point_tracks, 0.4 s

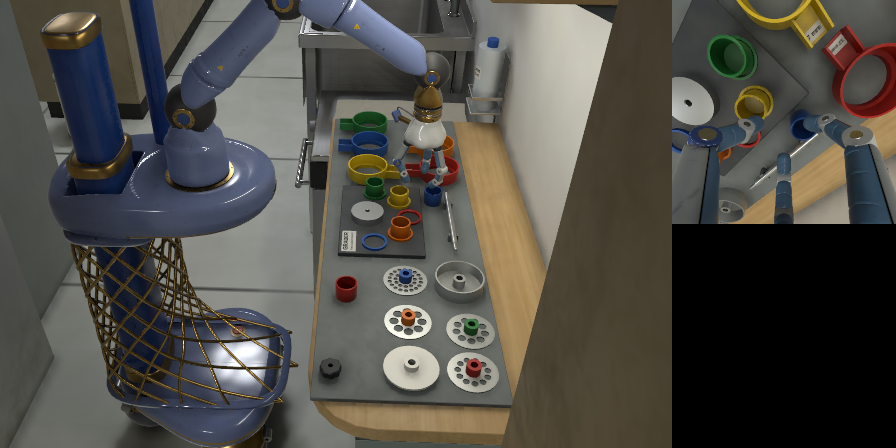R 193 -109 1467, -1 80 60, 99 -10 14, 52, tips 0 -34 147, 30 17 147, -30 17 147. Base. Camera 1742, 0 -80 -60
0: (425.0, 127.6, 1.394)
1: (404.7, 176.1, 1.462)
2: (435.7, 173.3, 1.472)
3: (0.000, -0.034, 0.147)
4: (0.030, 0.017, 0.147)
5: (-0.030, 0.017, 0.147)
base: (0.000, 0.000, 0.000)

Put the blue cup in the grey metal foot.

0: (439.1, 135.8, 1.416)
1: (418.1, 180.8, 1.492)
2: (449.7, 182.8, 1.486)
5: (-0.029, 0.017, 0.147)
